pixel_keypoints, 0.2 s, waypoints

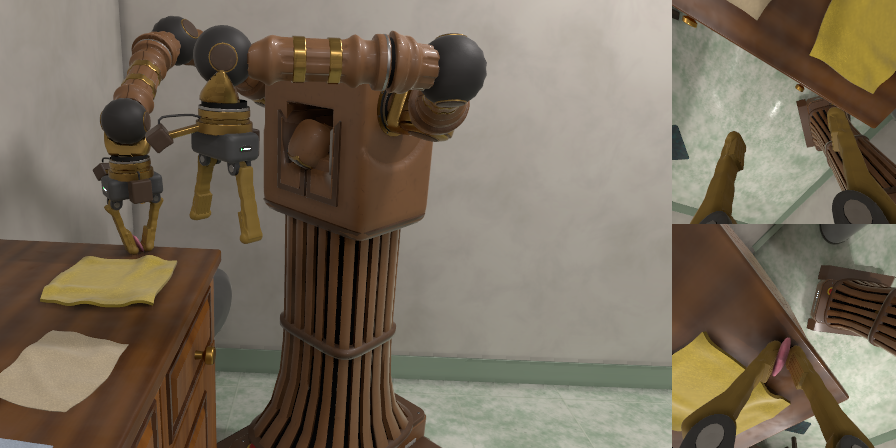R -337 34 947, -2 94 34, 78 -20 59, 8. L -147 -3 733, -6 95 31, -71 -26 65, 100. Camera 1220, 5 -95 -32

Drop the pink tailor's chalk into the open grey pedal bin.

R296428500294532499314525502 L388360500
